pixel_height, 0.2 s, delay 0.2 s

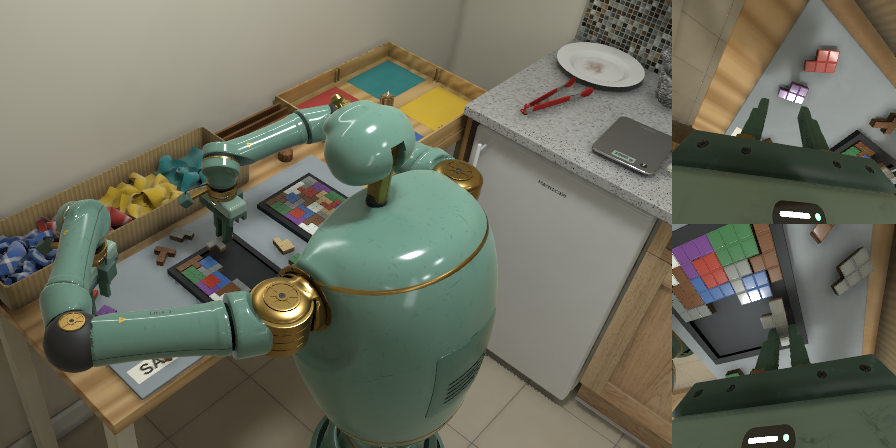R -155 1152 1227, 1 100 0, -69 1 72, 15. L -377 1129 990, 0 100 0, 32 0 95, 42. Base. Camera 1215, 6 67 74, 100 -9 0

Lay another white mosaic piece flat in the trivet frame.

R216238054500493501497 L097299086 B500500500
